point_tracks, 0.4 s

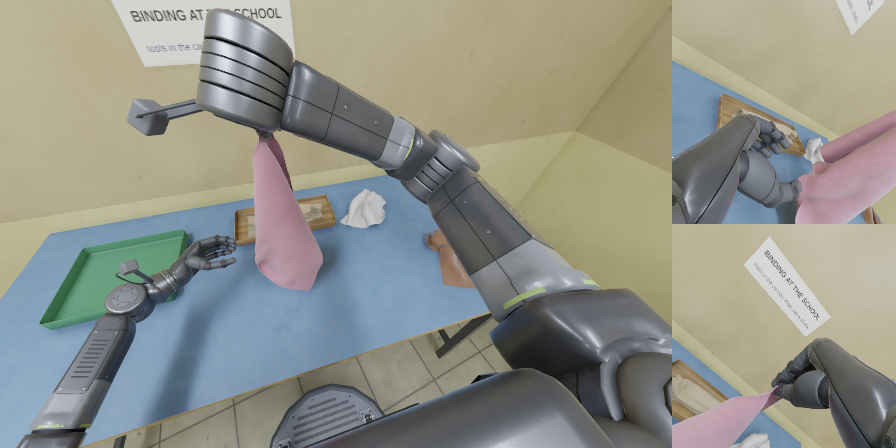R -128 -167 409, 0 24 97, -34 -91 23, 0, tips 14 43 125, 23 49 125, 4 50 125, -12 47 122, -28 50 110. L -283 74 615, 95 -8 31, 28 69 -67, 45, tips 15 -17 124, 21 -77 125, 4 -77 125, -13 -78 121, -27 -79 110. Base. Camera 663, 0 -69 -73
0: (234.8, 69.3, 0.292)
1: (264.8, 134.0, 0.406)
2: (261.7, 124.8, 0.411)
3: (0.014, 0.043, 0.125)
4: (0.023, 0.049, 0.125)
5: (0.004, 0.050, 0.125)
6: (-0.012, 0.047, 0.122)
7: (-0.028, 0.050, 0.110)
10: (177.7, 255.8, 0.578)
11: (229.2, 260.2, 0.594)
12: (230.0, 241.4, 0.637)
13: (0.015, -0.017, 0.124)
14: (0.021, -0.077, 0.125)
15: (0.004, -0.077, 0.125)
16: (-0.013, -0.078, 0.121)
17: (-0.027, -0.079, 0.110)
base: (0.000, 0.000, 0.000)

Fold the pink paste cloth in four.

0: (234.6, 69.2, 0.292)
1: (264.7, 134.0, 0.406)
2: (261.6, 124.8, 0.411)
3: (0.017, 0.060, 0.119)
4: (0.020, 0.040, 0.121)
5: (0.004, 0.046, 0.123)
7: (-0.028, 0.049, 0.110)
10: (177.7, 255.9, 0.578)
11: (229.3, 260.3, 0.593)
12: (230.0, 241.4, 0.637)
13: (0.015, -0.016, 0.124)
16: (-0.013, -0.077, 0.122)
17: (-0.028, -0.079, 0.109)
